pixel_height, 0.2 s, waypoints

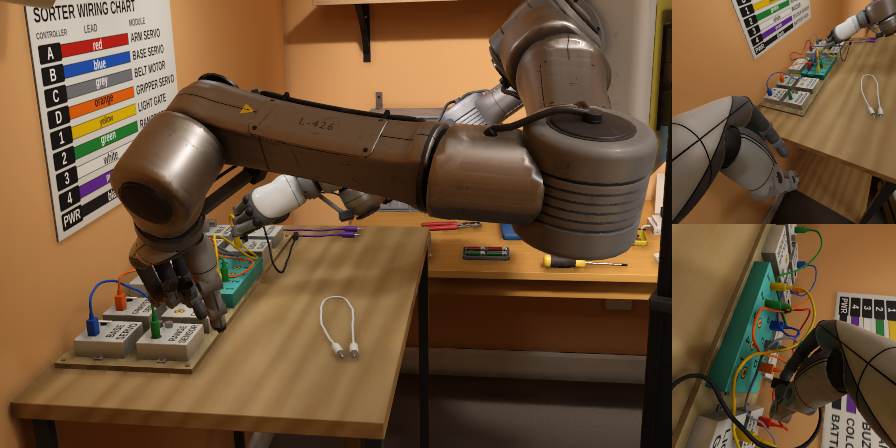R -196 453 1500, -65 57 51, -63 -3 -77, 0, tips 18 40 122, 19 61 123, 7 49 67, -11 47 60. L -152 342 835, 27 94 21, 62 0 -79, 10, tips 15 -32 134, 16 -70 135, 7 -47 80, -11 -43 71. Base. Camera 545, -1 28 96, 100 4 0

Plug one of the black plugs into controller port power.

R240243069502493503500t503529484i506473481m500500500r500499500 L207312203500500500501t500500500i500500500m500501500r500500501 B500501500
